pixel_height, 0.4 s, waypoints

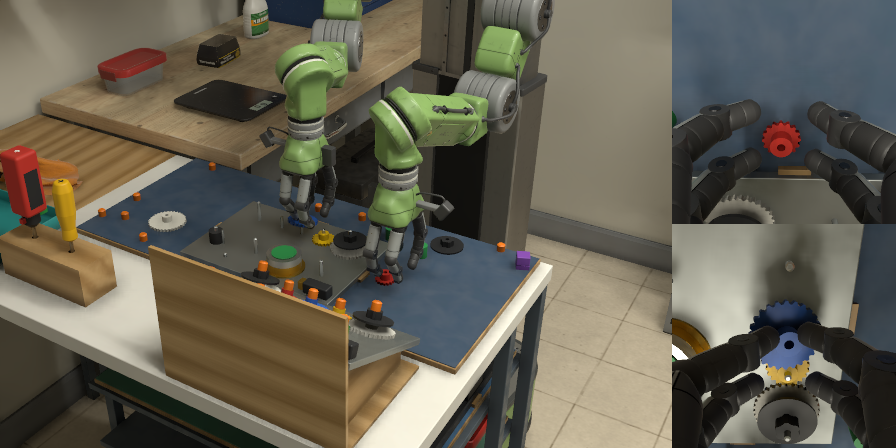R -53 722 1281, 0 100 0, 50 0 86, 11, tips 18 -10 146, 18 17 149, -18 22 146, -18 -22 147. L 90 744 1147, 0 100 0, -53 0 -85, 29, tips 18 22 146, 18 -23 146, -18 -23 146, -18 23 146. Base. Camera 793, 0 50 86, 100 1 0

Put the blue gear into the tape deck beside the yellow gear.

R306211070500493500489t500503499i500494498m500500500r500500500 L394264049500500500501t500500500i500500500m500500500 B500500500
